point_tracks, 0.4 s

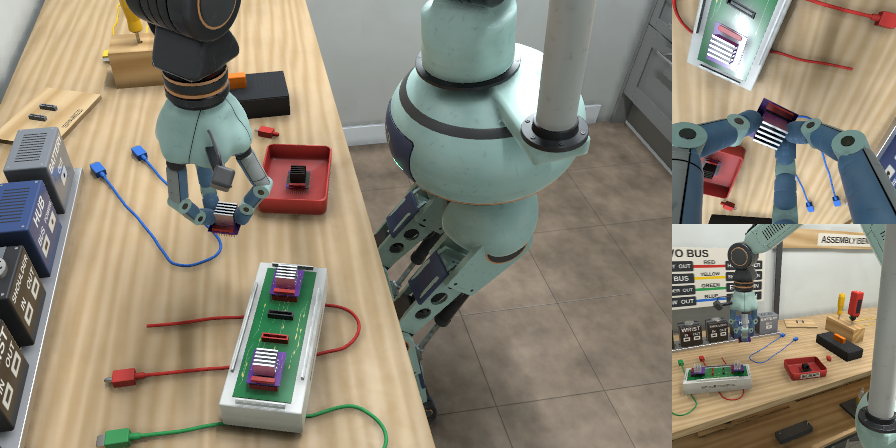R -135 -16 686, -3 72 70, -98 -14 10, 14, tips 0 -30 146, 8 4 145, -4 4 145. Base. Camera 1444, 0 -72 -69
0: (201.0, 118.4, 0.602)
1: (228.5, 210.4, 0.684)
2: (199.1, 206.1, 0.687)
3: (0.000, -0.030, 0.146)
4: (0.008, 0.004, 0.145)
5: (-0.004, 0.004, 0.145)
base: (0.000, 0.000, 0.000)

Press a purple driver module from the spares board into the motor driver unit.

0: (234.8, 161.1, 0.556)
1: (253.4, 254.0, 0.638)
2: (234.7, 251.3, 0.640)
3: (0.000, -0.023, 0.144)
4: (0.004, 0.003, 0.142)
5: (0.002, -0.001, 0.141)
